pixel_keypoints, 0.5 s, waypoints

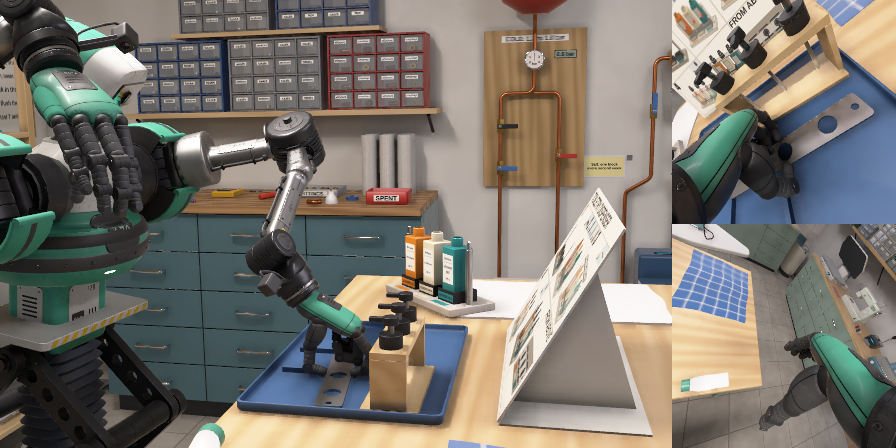R -243 -28 829, 3 99 16, 68 10 -73, 96, tips 15 -12 123, 21 106 124, 4 106 125, -13 107 122, -28 104 102. L 5 239 1233, 2 99 16, -99 0 13, 21, tips 17 -21 107, 17 -71 108, 6 -44 69, -10 -41 61, -21 -40 55. Camera 435, -2 -99 -16

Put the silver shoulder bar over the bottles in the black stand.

R258283500 L500600498493712497510713498t500490497i501510496m500499497r500499498l500499498
